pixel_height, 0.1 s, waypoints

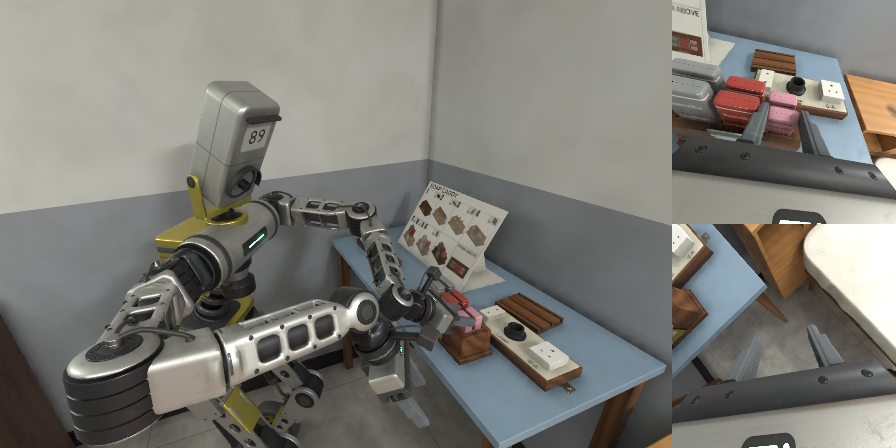R 115 477 373, 50 87 -5, -17 4 -98, 62. L 284 515 623, 85 44 29, 31 4 -95, 41. Base. Camera 628, -2 38 92, 100 5 0

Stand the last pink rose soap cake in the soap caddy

R418397151500500500500 L461315111500500499514 B500500500
